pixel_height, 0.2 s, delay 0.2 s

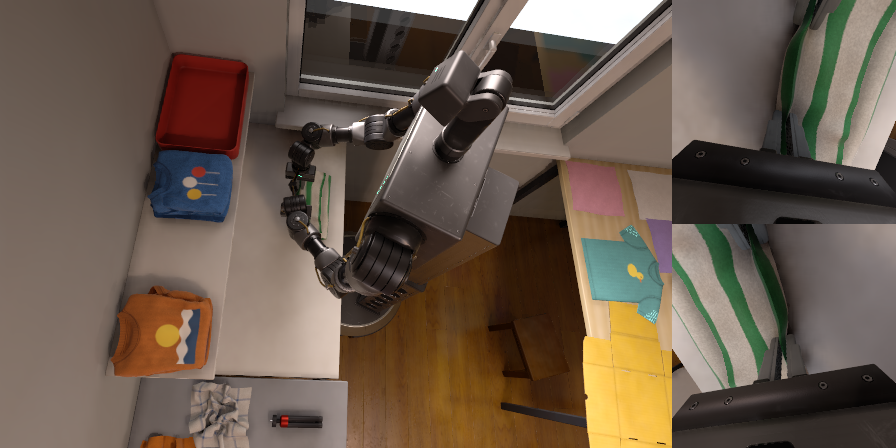R 59 1411 659, 4 99 -13, -99 5 10, 9. L 51 1411 535, 7 97 23, 100 -5 -7, 9. Base. Camera 1434, 13 93 33, 99 -14 0

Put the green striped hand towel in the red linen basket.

R300184024499500503496 L296214025501501502498 B500500500
